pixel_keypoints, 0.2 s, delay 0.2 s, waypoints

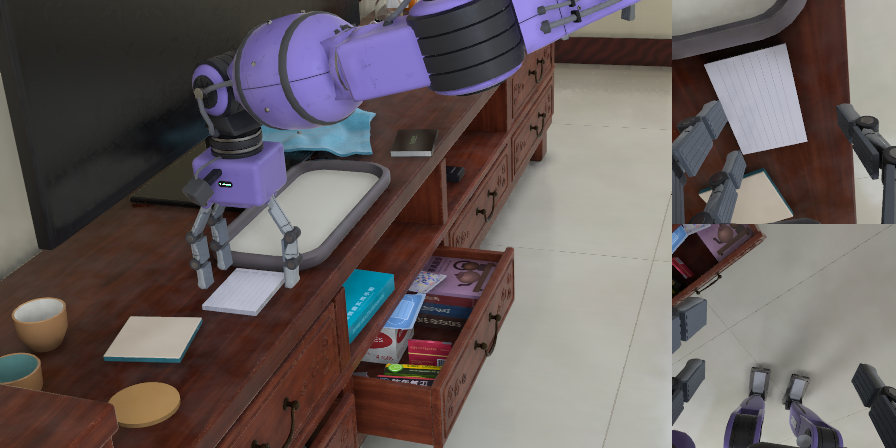R 390 -302 1635, 8 91 42, 92 -23 33, 128. L -106 59 1350, 8 91 41, 93 8 -36, 95. Camera 924, -8 -91 -41

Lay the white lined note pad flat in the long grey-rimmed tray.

R753113500 L398431516449566516368554514
